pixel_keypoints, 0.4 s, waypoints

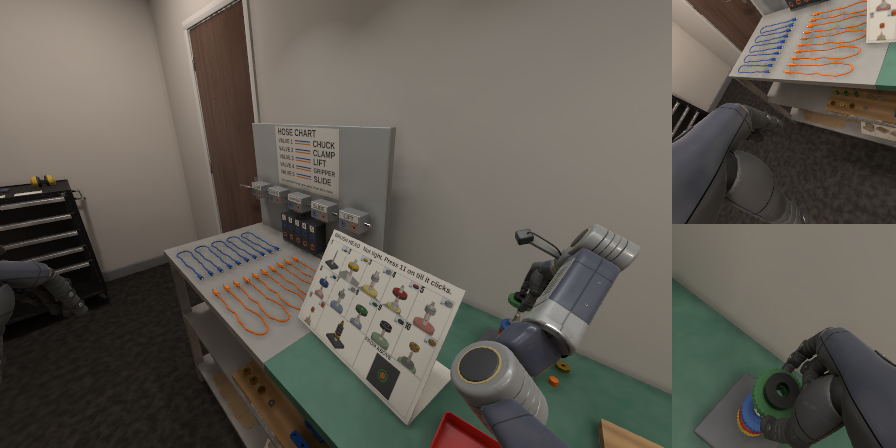R 448 179 653, -22 85 48, 53 -31 79, 33, tips 15 14 124, 14 79 125, 6 45 62, -10 43 56, -22 42 51. L -376 145 346, 0 93 37, 9 36 -93, 96, tips 15 12 123, 21 -106 124, 4 -106 125, -13 -107 122, -28 -104 102. Base. Camera 593, 0 -93 -37

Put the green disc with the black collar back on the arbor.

R712568515682631525683617505t501524495i503476495r500500500l500500500 L162543501156729501240624501
